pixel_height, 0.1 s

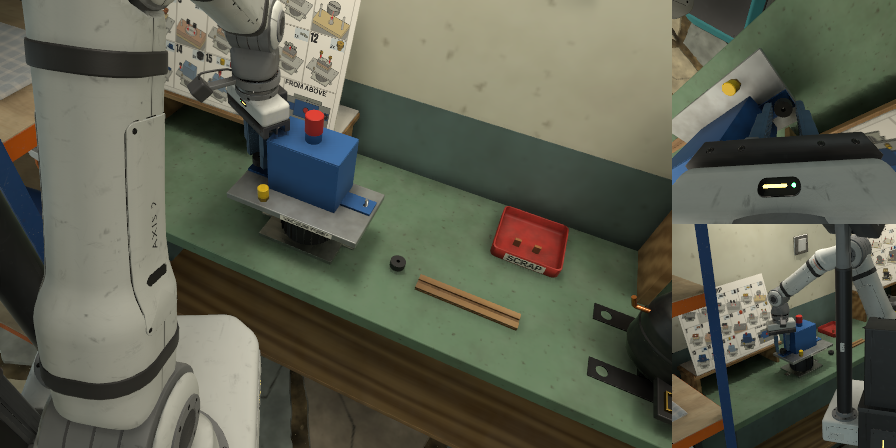R -88 517 643, 0 100 0, -60 0 80, 32. Base. Camera 648, 5 72 69, 100 -8 0

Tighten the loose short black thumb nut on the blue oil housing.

R260153130500443500500 B500500500
